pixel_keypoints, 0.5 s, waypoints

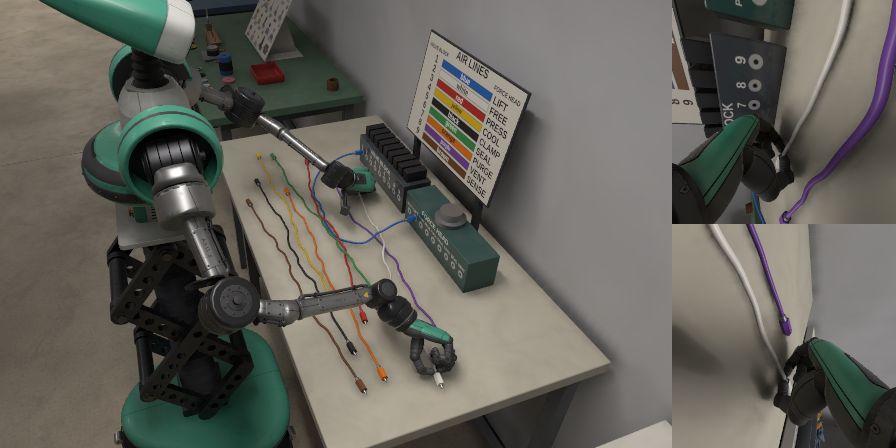R 219 329 1174, 14 99 -8, 98 -12 18, 0, tips 18 35 106, 19 56 107, 7 43 70, -10 40 62, -21 39 55. L 72 -99 1735, -14 20 97, -98 13 -17, 0, tips 17 -35 106, 19 -56 108, 6 -43 69, -10 -40 61, -21 -39 55. Base. Camera 982, 0 -79 -61

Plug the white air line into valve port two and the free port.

R576591524583672525593668527t500505498i501496498m500500495r500501496l500501496 L522407509513424509519423509t501495498i501506498m500499495r500499496l500499497 B500500500
